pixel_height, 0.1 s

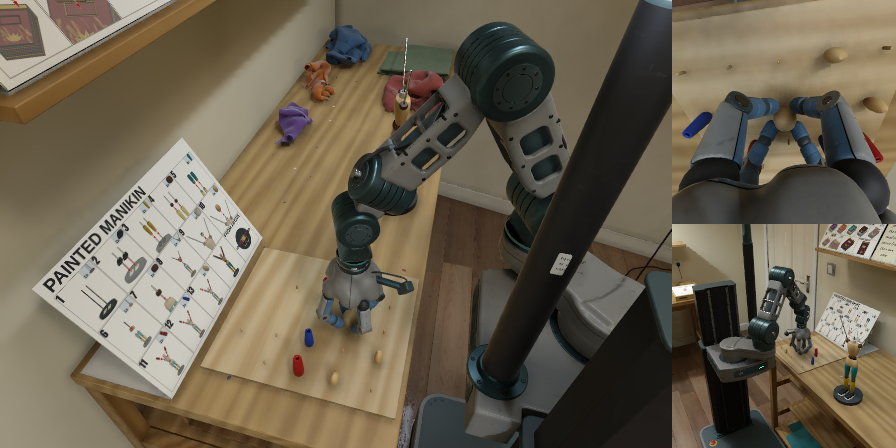R 29 720 503, 0 100 0, -92 0 -39, 28, tips 0 -22 157, 24 0 158, 0 25 157, -23 0 157. Base. Camera 758, 0 68 73, 100 0 0

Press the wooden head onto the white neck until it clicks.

R350313047500500500485t500502499i496500499m500498499r502500500 B500500500
